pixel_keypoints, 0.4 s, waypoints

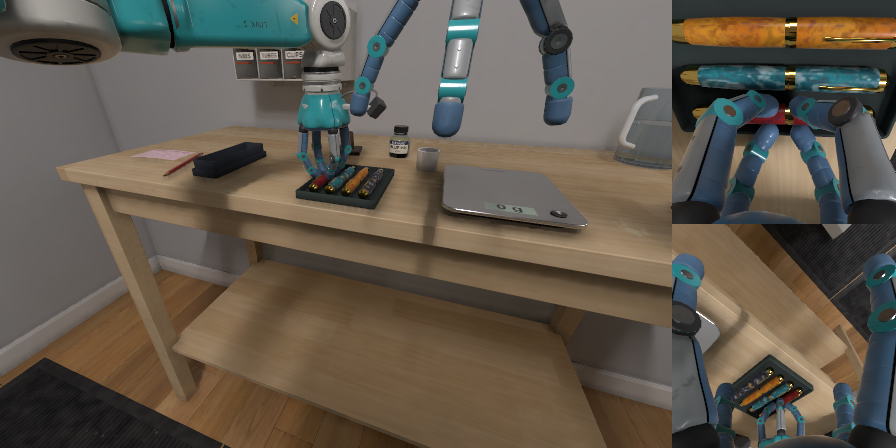R 89 -93 221, 0 88 47, -94 -16 30, 126, tips 0 -73 123, 72 0 123, 0 72 123, -72 0 123. L -18 -96 500, 3 86 51, 42 46 -79, 17, tips 0 15 123, 15 0 124, 0 -15 124, -16 0 123. Head 20 28. Camera 176, 0 -88 -47

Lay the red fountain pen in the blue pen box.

R648083506 L486283474491400489486395467t500491496i487500493m500513494r513500494 E499500
